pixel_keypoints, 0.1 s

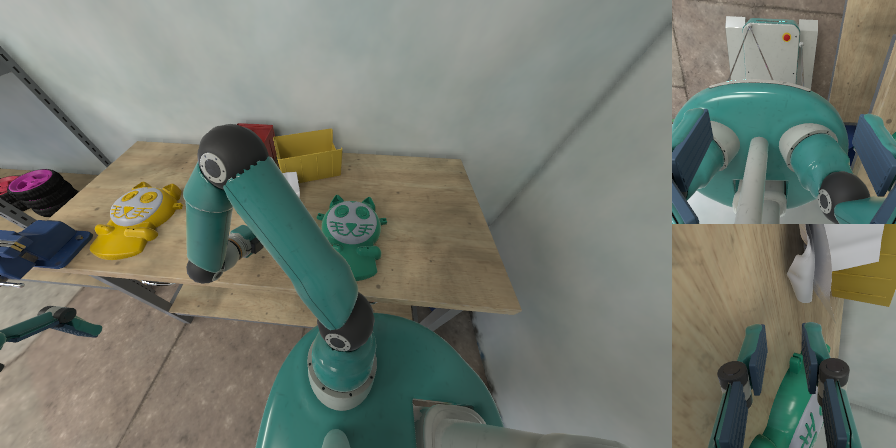R -207 3 691, 34 -39 86, 14 -88 -45, 25. L -300 173 238, 0 61 79, 9 -79 61, 96. Camera 1498, 0 -61 -79

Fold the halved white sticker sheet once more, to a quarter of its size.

R406527518434508510435489506 L092731500
